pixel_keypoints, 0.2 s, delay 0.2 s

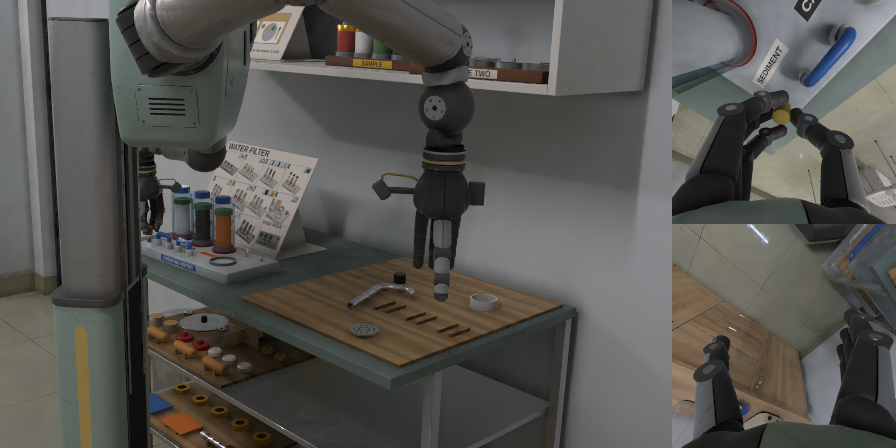R 143 69 1148, -3 97 23, 5 -23 97, 126, tips 0 -75 145, 23 74 147, 0 74 147, -23 74 147. L -512 6 2220, -3 95 32, -21 31 -93, 15, tips 0 14 145, 23 -4 144, 0 -18 147, -23 -2 144. Base. Camera 614, 2 -97 -23

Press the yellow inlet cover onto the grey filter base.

R604447500i500500500m500500500r500500500 L311444501312509504315505497t500490496i500501500m500519493r500500500 B500500500
